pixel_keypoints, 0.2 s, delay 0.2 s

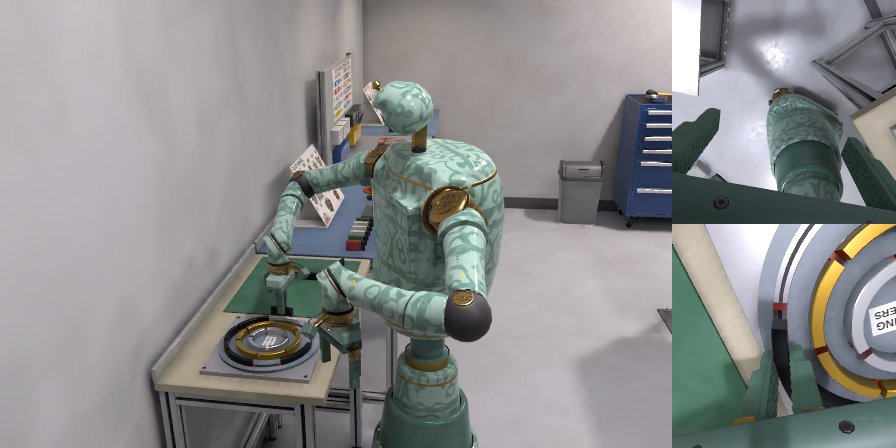R -160 251 1872, 3 94 35, -28 34 -90, 12. L 9 318 1377, 3 94 35, -51 -29 81, 110. Base. Camera 1804, -3 -94 -35

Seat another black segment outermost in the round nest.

R445577504448629501445635506 L501643500
